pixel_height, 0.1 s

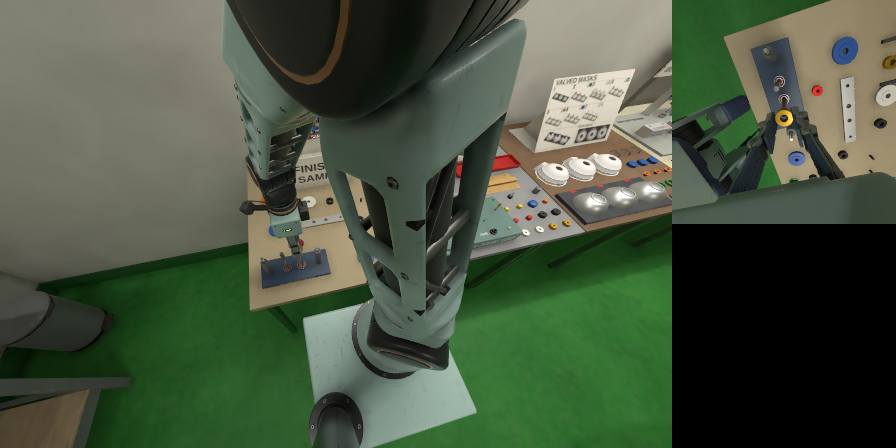R -112 552 298, 1 100 -1, -23 1 97, 27. Base. Camera 704, 0 83 56, 100 0 0

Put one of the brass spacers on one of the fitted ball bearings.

R295246145500500500491
